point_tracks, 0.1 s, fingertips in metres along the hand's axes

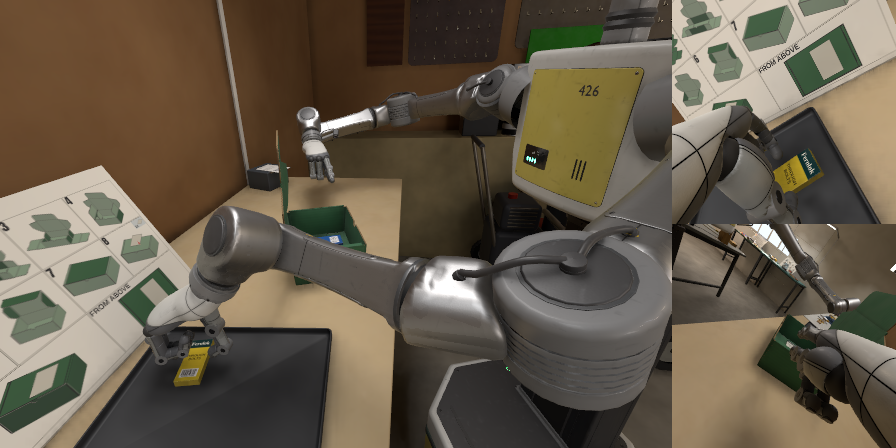R -37 -115 995, 9 98 20, 16 19 -97, 0, tips 30 105 101, 29 155 105, 5 37 83, -10 34 77. L -221 207 506, 4 90 43, 100 -6 4, 27, tips 15 -21 122, 17 -80 123, 7 -47 80, -11 -43 71. Camera 1263, -4 -90 -43
0: (319.0, 145.7, 0.970)
1: (322.6, 185.4, 1.004)
2: (323.4, 185.9, 0.985)
3 thumb: (0.030, 0.105, 0.101)
4 index: (0.029, 0.155, 0.105)
5 middle: (0.005, 0.037, 0.083)
6 ring: (-0.010, 0.034, 0.077)
10: (174.5, 293.0, 0.455)
11: (208.9, 354.1, 0.507)
12: (178.5, 356.4, 0.505)
13 thumb: (0.015, -0.021, 0.122)
14 index: (0.017, -0.080, 0.123)
15 middle: (0.007, -0.047, 0.080)
16 ring: (-0.011, -0.043, 0.071)

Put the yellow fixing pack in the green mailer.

0: (319.0, 145.7, 0.970)
1: (322.6, 185.4, 1.004)
2: (323.3, 185.9, 0.985)
4 index: (0.029, 0.154, 0.105)
10: (175.1, 294.1, 0.455)
11: (209.4, 355.0, 0.508)
12: (179.1, 357.4, 0.506)
15 middle: (0.007, -0.047, 0.081)
